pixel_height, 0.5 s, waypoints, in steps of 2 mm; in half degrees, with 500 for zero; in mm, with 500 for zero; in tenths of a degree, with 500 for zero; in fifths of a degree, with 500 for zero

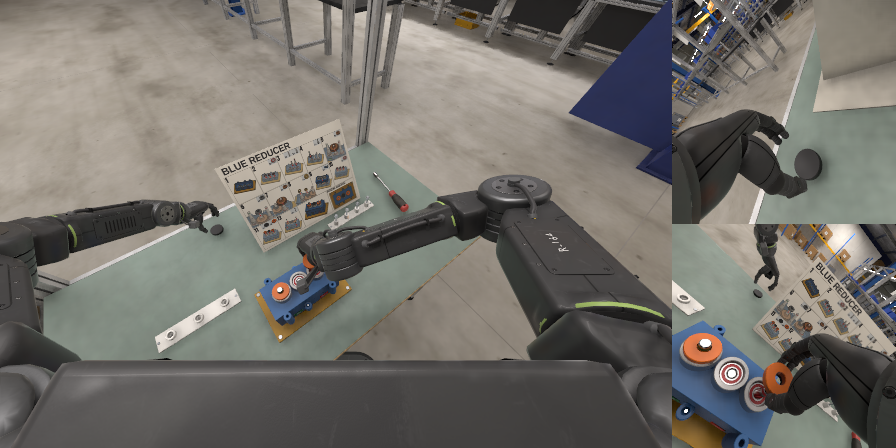R -60 522 241, 0 100 1, -59 0 81, 38, tips 13 15 104, 20 66 106, 5 65 105, -8 36 47, -18 35 43. L -429 632 433, 0 100 0, -16 0 -99, 56, tips 13 -5 104, 20 -73 105, 5 -73 105, -8 -34 55, -18 -33 50. Base. Head 0 56. Camera 1549, 0 83 56, 100 0 0

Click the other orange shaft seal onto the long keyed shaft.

R311259513499500500486t501512498i499494499m500494499r500500500l500500500 L209221458500500500499t500500500i500500500m500500500r500500500l500500500 B500500500 E499500
